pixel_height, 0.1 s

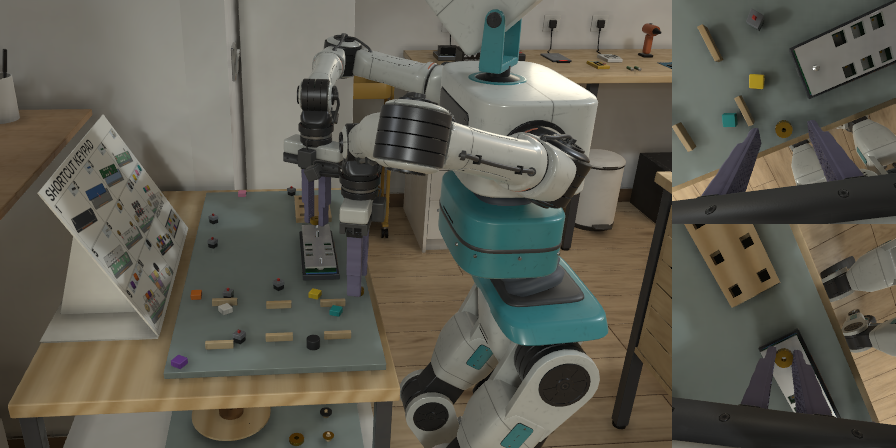R -34 587 1297, 0 100 0, 87 0 -50, 23. L 45 609 1080, 0 100 0, 18 0 98, 66. Base. Camera 653, 0 42 91, 100 -1 0

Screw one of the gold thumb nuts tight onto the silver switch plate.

R316217064500500500496 L356278043500500500500 B500500500
